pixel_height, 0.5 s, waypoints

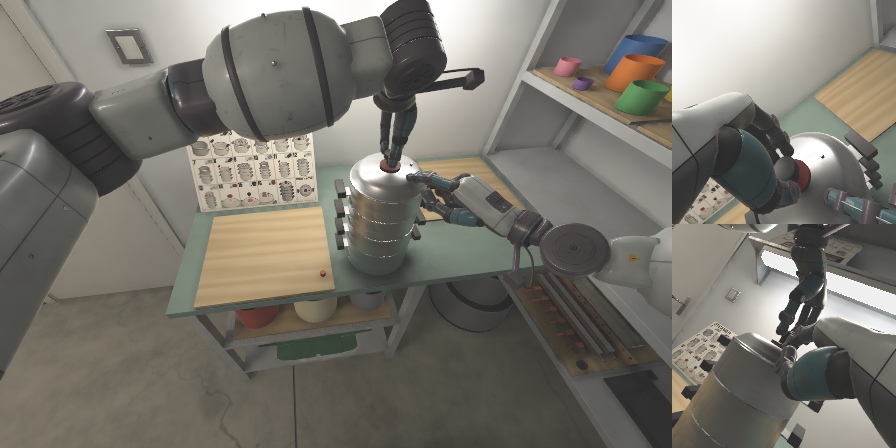R 210 413 439, -45 69 57, -42 -73 54, 0, tips 44 96 117, 40 136 149, 7 50 81. L 122 326 519, 2 100 -1, -2 -1 -100, 32, tips 22 -32 154, 34 -85 154, 9 -84 154. Base. Head -8 47. Camera 684, 0 73 68, 100 0 0

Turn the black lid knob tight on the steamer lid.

R429208263498500498500t500500500i499483505m500500500 L391151357501511502481t501487497i499506499m499506498 B500500500
